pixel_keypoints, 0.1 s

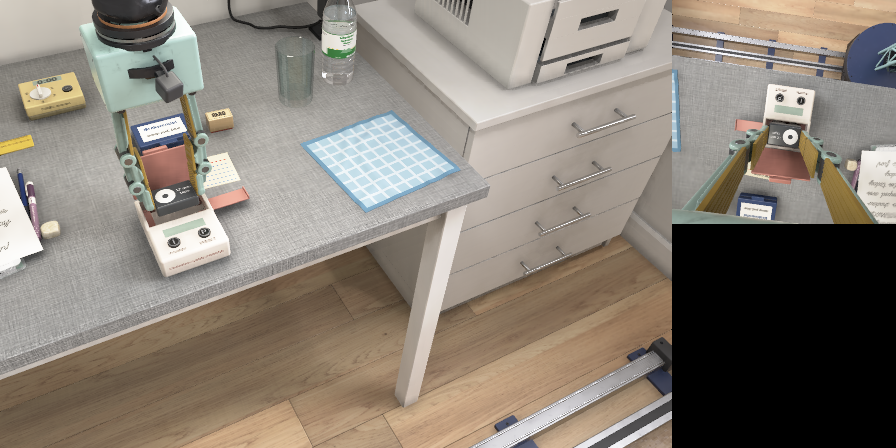R -236 -58 895, -2 70 72, -89 32 -34, 61. Camera 1439, 3 -70 -72

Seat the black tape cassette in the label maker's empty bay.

R320338502359428501308451503
